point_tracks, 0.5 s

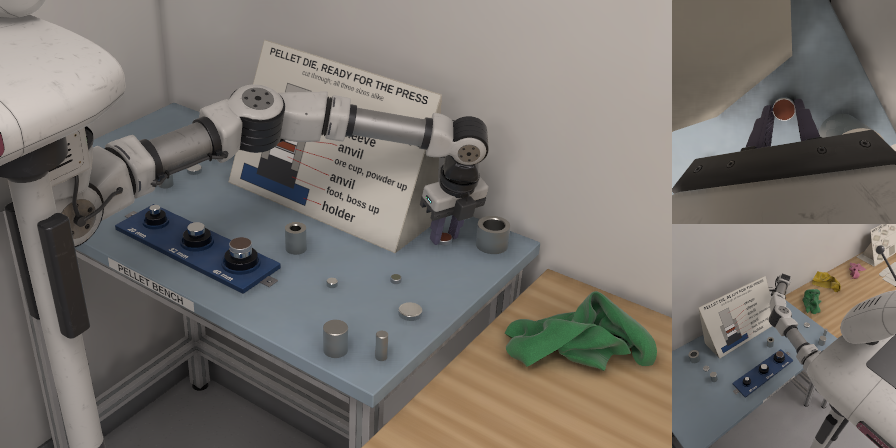R 202 18 1785, -10 72 69, 88 -26 40, 30. Base. Camera 992, 0 -84 -54
0: (455.9, 184.9, 1.702)
1: (432.4, 236.5, 1.775)
2: (455.0, 229.4, 1.795)
base: (0.000, 0.000, 0.000)

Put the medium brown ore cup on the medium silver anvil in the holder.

0: (437.6, 167.5, 1.626)
1: (415.0, 222.6, 1.698)
2: (434.7, 215.0, 1.718)
